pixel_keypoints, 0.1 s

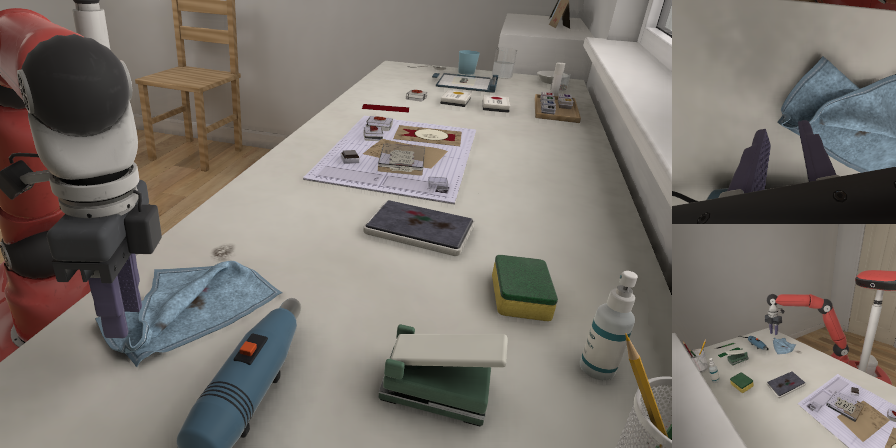R -211 87 526, -3 88 47, 0 -47 88, 30. Camera 1134, 3 -88 -47

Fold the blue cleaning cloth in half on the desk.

R276411533291595531301554528
